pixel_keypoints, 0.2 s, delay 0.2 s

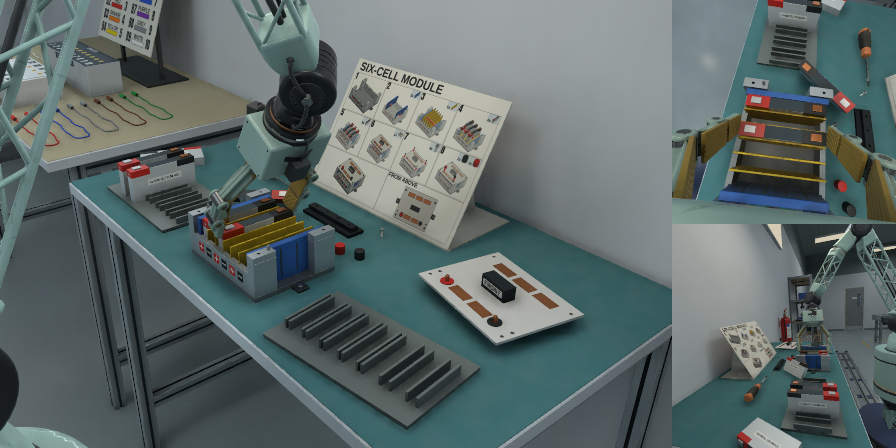R -148 -16 1278, -32 58 75, 78 -29 56, 147. Camera 668, 0 -89 -46

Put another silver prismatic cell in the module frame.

R435422500374507497459464503
